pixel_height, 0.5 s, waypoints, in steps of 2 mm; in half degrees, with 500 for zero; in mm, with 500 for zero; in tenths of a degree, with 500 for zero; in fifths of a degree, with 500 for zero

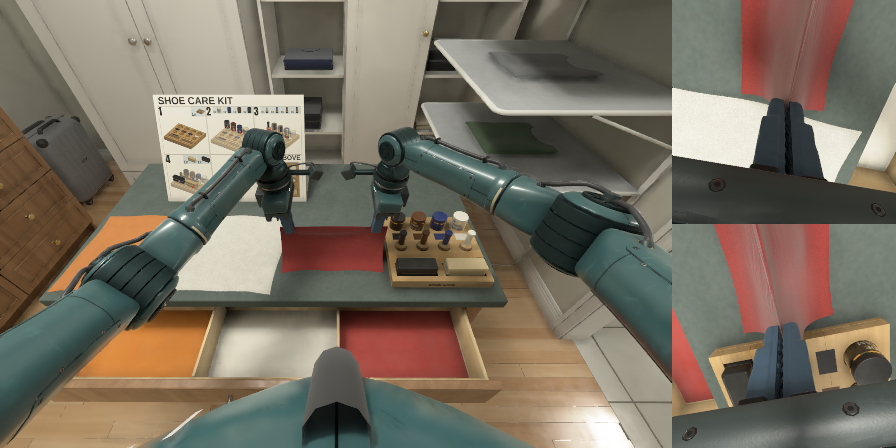R 94 484 475, -10 99 0, -1 0 100, 2. L -109 484 475, 10 99 0, 0 0 -100, 2. Base. Head 0 45. Camera 1425, 0 71 71, 100 0 0

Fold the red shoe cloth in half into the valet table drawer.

R378214493500500500498 L286215493500500500498
